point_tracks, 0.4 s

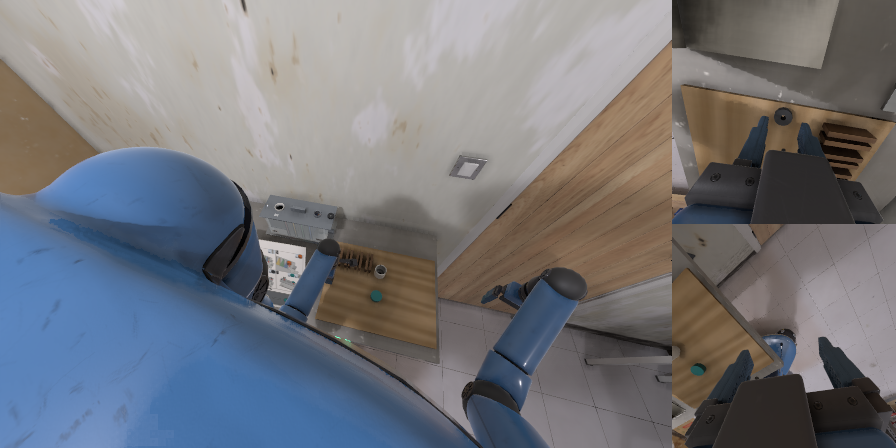R 516 265 693, 0 57 82, 79 50 -35, 94. L -23 213 922, 0 57 82, 23 -80 56, 43. Base. Head 38 55. Camera 936, 0 -57 -82
0: (529.3, 296.7, 0.595)
1: (482.9, 297.1, 0.713)
2: (521.7, 320.6, 0.673)
10: (328.6, 262.0, 0.824)
11: (331.2, 267.7, 0.939)
12: (327.4, 281.9, 0.904)
base: (0.000, 0.000, 0.000)
head: (0.663, 0.960)

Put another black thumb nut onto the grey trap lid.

0: (529.3, 296.7, 0.595)
1: (483.0, 297.1, 0.713)
2: (521.7, 320.6, 0.673)
10: (328.5, 262.5, 0.826)
11: (331.0, 268.0, 0.942)
12: (327.3, 282.2, 0.907)
